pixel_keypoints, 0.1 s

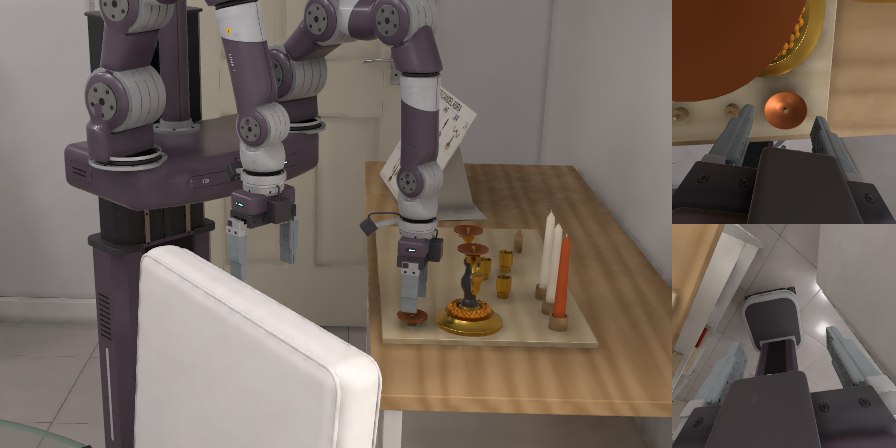R -114 62 1559, -2 95 32, -70 22 -68, 94. L 141 133 1776, -2 95 32, -28 30 -91, 68. Base. Camera 751, 2 -95 -32

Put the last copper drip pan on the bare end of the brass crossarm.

R427448500 L579521501 B500500500
